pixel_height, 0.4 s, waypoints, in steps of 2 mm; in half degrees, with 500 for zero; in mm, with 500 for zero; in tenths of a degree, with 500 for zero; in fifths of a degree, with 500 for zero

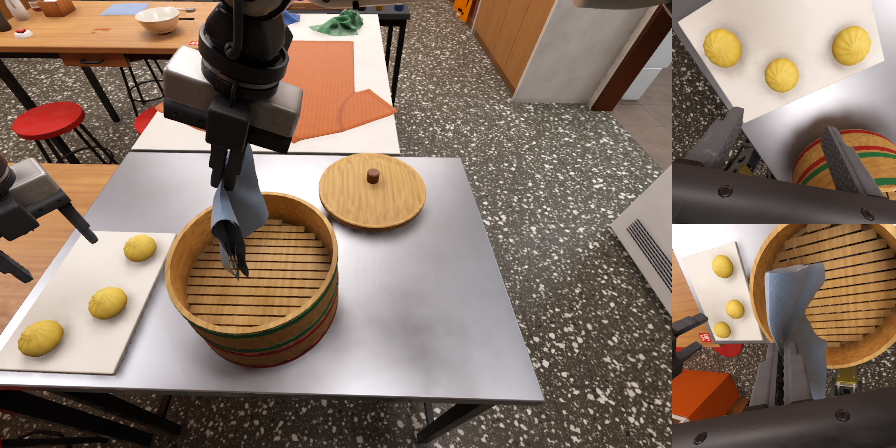R -126 245 275, -36 93 0, 93 36 0, 3. L -384 364 254, 0 100 -1, 66 0 75, 74. Base. Head 2 50. Camera 1326, 0 77 64, 100 0 0

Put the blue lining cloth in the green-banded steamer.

R196210511500500477497 L055252481500500500500 B500500500
